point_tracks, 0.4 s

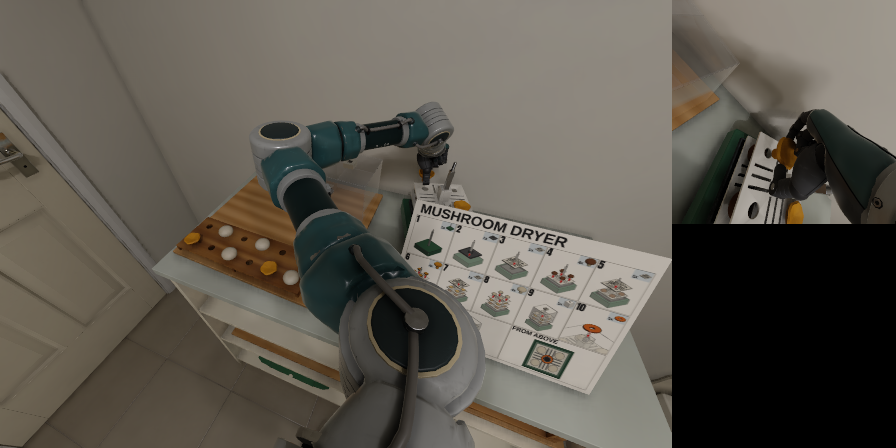R 258 -133 745, 23 73 64, 27 -68 68, 22, tips 16 21 107, 17 73 108, 6 44 67, -10 41 60, -21 40 54. Base. Head -68 45. Camera 613, 0 -70 -71
0: (424.7, 136.9, 0.668)
1: (425.0, 180.7, 0.730)
2: (425.6, 172.4, 0.759)
3: (0.016, 0.021, 0.107)
4: (0.017, 0.073, 0.108)
5: (0.006, 0.044, 0.067)
6: (-0.010, 0.041, 0.060)
7: (-0.021, 0.040, 0.054)
base: (0.000, 0.000, 0.000)
head: (-1.186, 0.785)

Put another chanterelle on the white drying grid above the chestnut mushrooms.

0: (429.0, 138.0, 0.677)
1: (428.6, 181.0, 0.740)
2: (429.7, 173.6, 0.766)
3: (0.016, 0.024, 0.106)
4: (0.017, 0.069, 0.107)
5: (0.006, 0.044, 0.068)
6: (-0.010, 0.042, 0.060)
